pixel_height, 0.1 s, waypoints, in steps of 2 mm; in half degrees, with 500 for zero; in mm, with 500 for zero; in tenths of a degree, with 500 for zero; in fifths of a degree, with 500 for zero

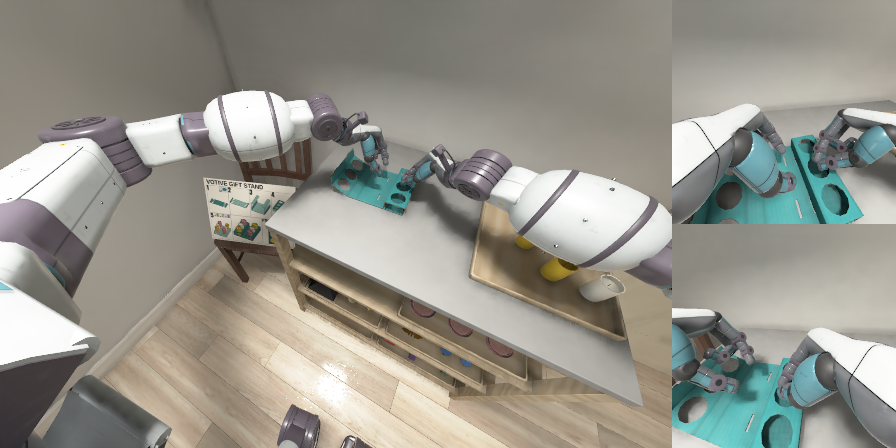R 221 472 545, -55 78 28, 44 0 90, 0, tips 20 52 152, 25 66 153, 9 56 79. L 144 446 583, 49 84 -24, -44 0 -90, 21, tips 21 -30 154, 23 -87 155, 9 -54 93. Base. Head 22 52. Camera 1376, 0 79 62, 100 0 0

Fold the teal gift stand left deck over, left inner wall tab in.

R402177454494499489535t502461502i497534502m500499513 L366158470497500495494t500495500i500504500m500500500 B500500500 E499500
